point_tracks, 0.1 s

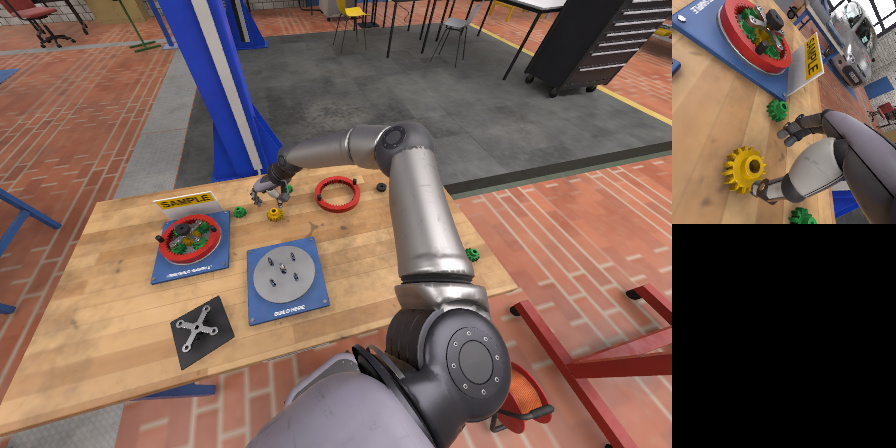R -206 -63 705, 0 58 81, -98 -15 11, 54, tips 13 6 105, 20 73 105, 5 73 105, -8 34 56. Base. Head -35 54. Camera 590, 0 -59 -81
0: (257.9, 173.2, 0.607)
1: (279.9, 204.4, 0.701)
2: (257.2, 200.9, 0.709)
3: (0.013, 0.006, 0.105)
4: (0.020, 0.073, 0.105)
5: (0.005, 0.073, 0.105)
6: (-0.008, 0.034, 0.056)
base: (0.000, 0.000, 0.000)
head: (-0.611, 0.944)

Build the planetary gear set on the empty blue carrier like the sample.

0: (261.6, 178.4, 0.614)
1: (283.0, 208.6, 0.707)
2: (260.2, 205.1, 0.715)
3: (0.013, 0.005, 0.105)
6: (-0.009, 0.034, 0.055)
